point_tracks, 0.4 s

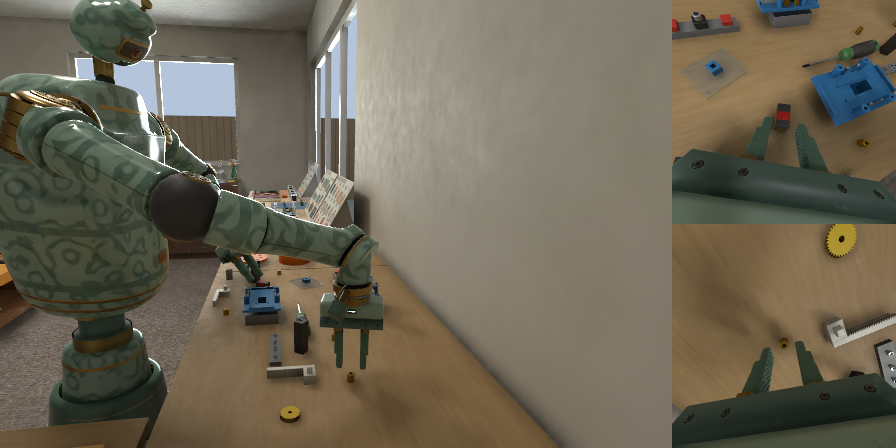R 28 251 750, -1 98 20, -100 -3 9, 32. L -236 149 1178, 60 79 -11, -39 17 -90, 34. Base. Camera 1216, 1 -98 -20
0: (351.3, 297.9, 0.726)
1: (364.4, 360.1, 0.748)
2: (336.2, 358.5, 0.753)
10: (229.8, 241.3, 1.191)
11: (247.9, 277.2, 1.154)
12: (258.6, 271.8, 1.203)
base: (0.000, 0.000, 0.000)

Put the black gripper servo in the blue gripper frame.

0: (351.4, 298.1, 0.726)
1: (364.5, 360.2, 0.748)
2: (336.3, 358.6, 0.753)
10: (227.2, 247.4, 1.188)
11: (249.2, 281.4, 1.155)
12: (258.3, 275.7, 1.205)
